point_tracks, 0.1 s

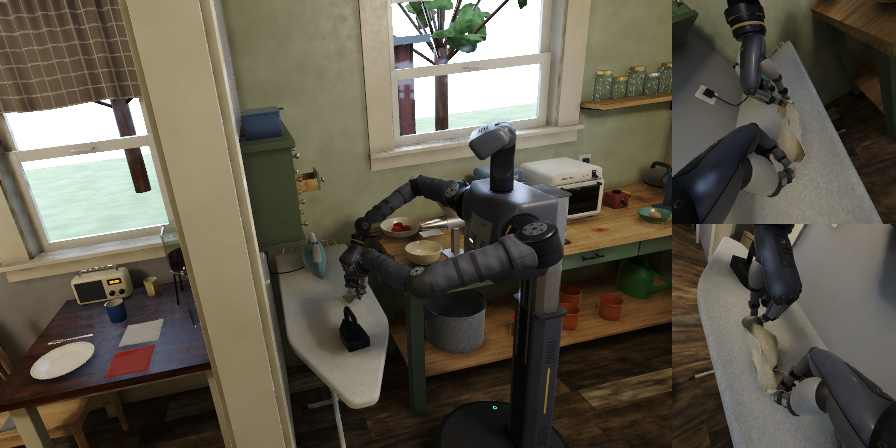R 77 224 1801, 10 93 35, -66 33 -67, 0, tips 14 41 125, 16 54 126, 7 45 63, -10 43 56, -22 42 51. L 90 275 1661, 1 95 32, 42 29 -86, 0, tips 15 -39 124, 16 -55 125, 6 -44 66, -10 -42 59, -21 -41 53. Camera 1794, -10 -93 -36
0: (350.6, 250.2, 1.759)
1: (354.6, 275.0, 1.808)
2: (351.7, 276.9, 1.794)
3: (0.014, 0.041, 0.125)
4: (0.016, 0.054, 0.126)
5: (0.007, 0.045, 0.063)
6: (-0.010, 0.043, 0.056)
7: (-0.022, 0.042, 0.051)
10: (358.2, 265.3, 1.623)
11: (359.1, 294.5, 1.652)
12: (356.7, 292.3, 1.670)
13: (0.015, -0.039, 0.124)
14: (0.016, -0.055, 0.125)
15: (0.006, -0.044, 0.066)
16: (-0.010, -0.042, 0.059)
17: (-0.021, -0.041, 0.053)

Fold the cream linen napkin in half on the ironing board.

0: (350.7, 250.1, 1.759)
1: (354.7, 274.9, 1.808)
2: (351.7, 276.8, 1.794)
3: (0.016, 0.054, 0.121)
4: (0.018, 0.039, 0.121)
5: (0.007, 0.044, 0.063)
6: (-0.010, 0.044, 0.056)
7: (-0.021, 0.041, 0.052)
10: (358.6, 264.1, 1.617)
11: (360.1, 293.4, 1.647)
12: (357.4, 291.3, 1.664)
13: (0.016, -0.043, 0.123)
14: (0.017, -0.050, 0.124)
15: (0.006, -0.044, 0.065)
16: (-0.010, -0.042, 0.058)
